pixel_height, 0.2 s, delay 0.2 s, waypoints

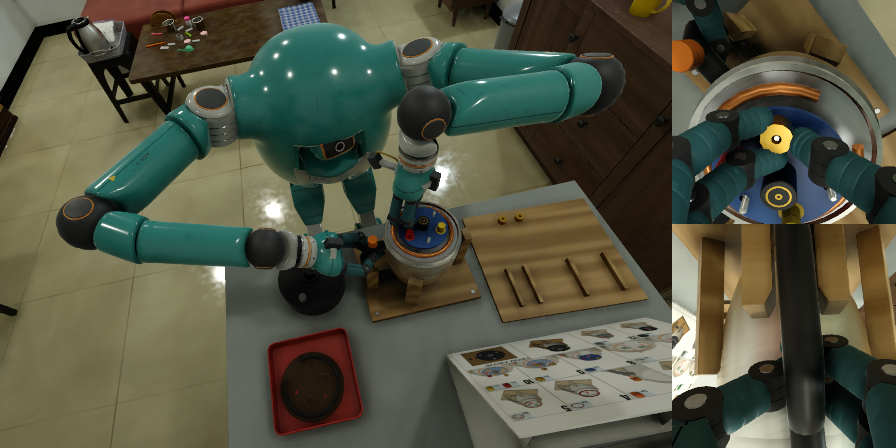R 12 650 323, 83 54 15, -18 0 98, 0, tips 0 6 141, 12 6 144, -12 4 143. L 77 567 368, -3 100 -5, 54 5 84, 3, tips 0 11 143, 12 -14 146, -12 -5 144. Base. Camera 784, -9 84 53, 99 11 0

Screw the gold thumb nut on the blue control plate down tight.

R373257137500500500500t500525480i500477487m500475484 L406214218502501499504t500502500i500498500m500497500 B500500501
